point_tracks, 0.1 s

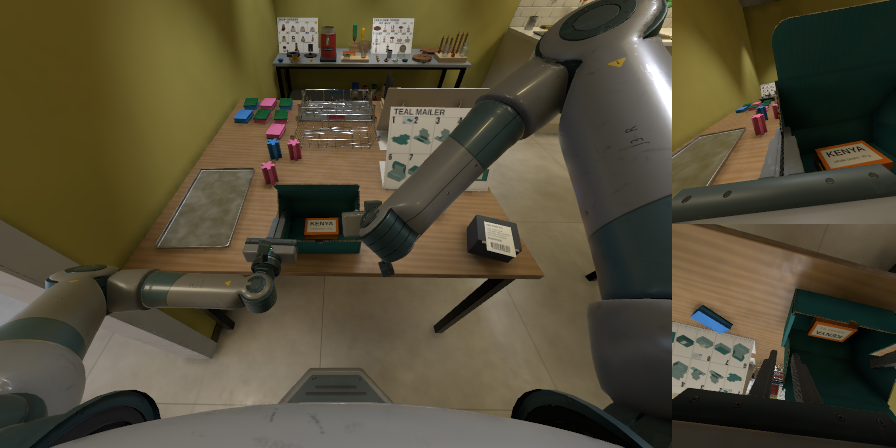R 75 -27 608, -2 -17 99, -100 7 -1, 26. L -163 -31 680, 3 -71 70, 100 4 0, 2. Base. Head 0 50. Camera 1399, 0 -64 -77
0: (370.7, 219.8, 0.490)
1: (371.2, 212.6, 0.609)
2: (354.3, 213.7, 0.608)
10: (272.3, 243.6, 0.596)
11: (285.0, 213.1, 0.680)
12: (277.7, 212.8, 0.680)
base: (0.000, 0.000, 0.000)
head: (-0.001, 0.873)

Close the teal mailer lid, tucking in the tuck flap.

0: (381.4, 212.9, 0.475)
1: (377.1, 208.3, 0.596)
2: (360.2, 211.5, 0.593)
10: (272.3, 243.8, 0.596)
11: (284.7, 213.1, 0.680)
12: (278.1, 212.8, 0.680)
